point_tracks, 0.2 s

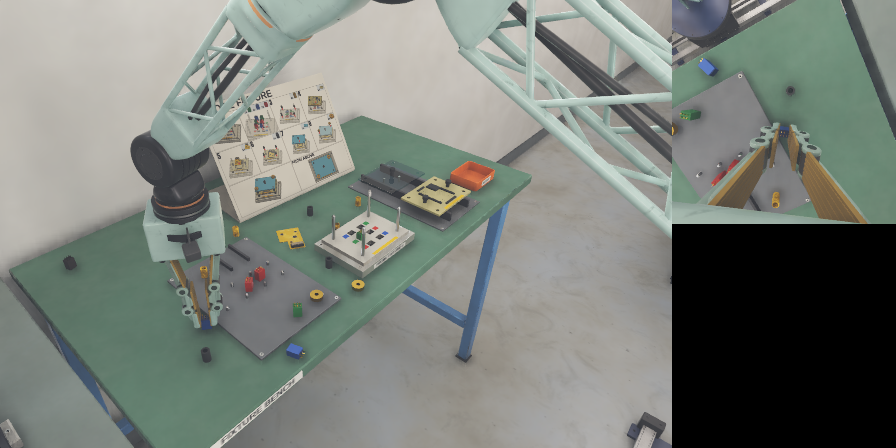R -252 170 919, -1 82 57, -98 12 -18, 17. Base. Camera 710, 1 -82 -57
0: (193.0, 263.3, 0.851)
1: (213.0, 310.3, 0.923)
2: (193.2, 313.2, 0.916)
base: (0.000, 0.000, 0.000)

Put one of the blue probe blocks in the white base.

0: (194.0, 252.2, 0.841)
1: (211.3, 300.9, 0.913)
2: (196.6, 303.0, 0.908)
